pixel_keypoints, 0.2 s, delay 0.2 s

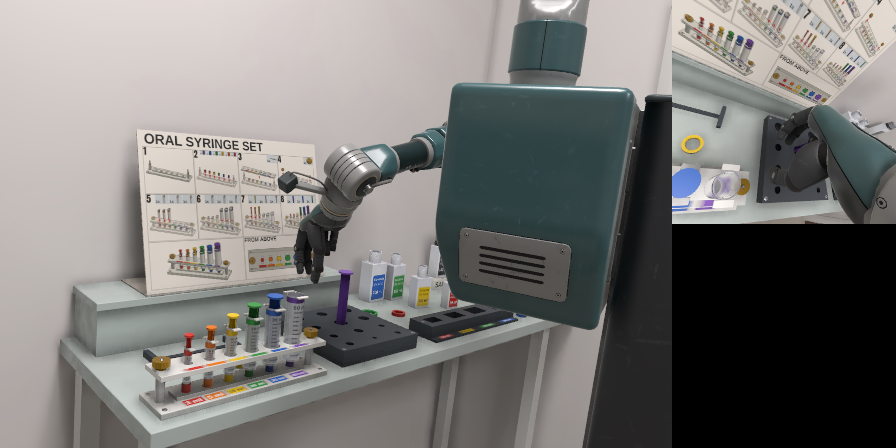R -48 85 1028, -11 98 17, -36 -20 91, 40, tips 15 19 125, 24 74 126, 6 74 125, -10 40 66, -22 39 59. Base. Camera 411, 10 -98 -15

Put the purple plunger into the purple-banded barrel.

R498468562492565556490554562t500500500i500500500m500500500r500500500l500500500 B500500500
